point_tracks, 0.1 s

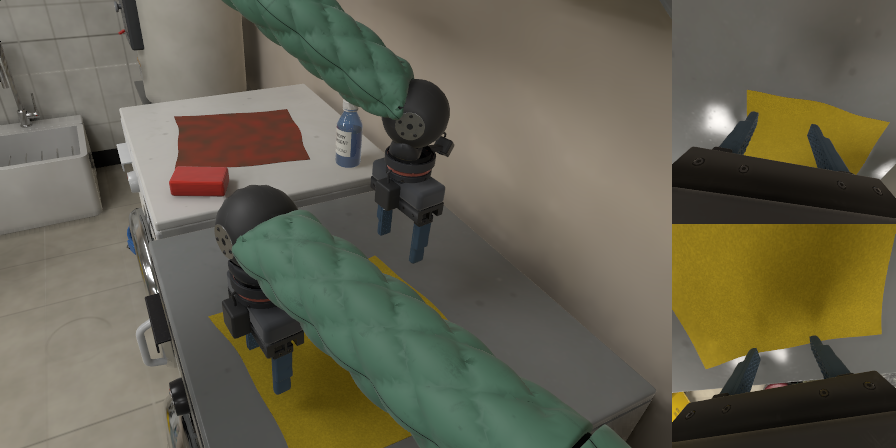R -87 173 643, -3 82 58, 52 51 -69, 70. L 99 25 783, -2 81 59, 53 51 -68, 70. Camera 560, 3 -82 -58
0: (262.0, 289.4, 0.574)
1: (252.0, 336.1, 0.674)
2: (282.6, 385.2, 0.612)
10: (407.2, 171.6, 0.713)
11: (417.6, 255.1, 0.753)
12: (381.7, 224.4, 0.814)

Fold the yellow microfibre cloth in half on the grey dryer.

0: (261.9, 289.4, 0.574)
1: (251.9, 336.1, 0.674)
2: (282.5, 385.2, 0.612)
10: (424.8, 192.3, 0.681)
11: (434.5, 278.7, 0.719)
12: (396.0, 245.0, 0.781)
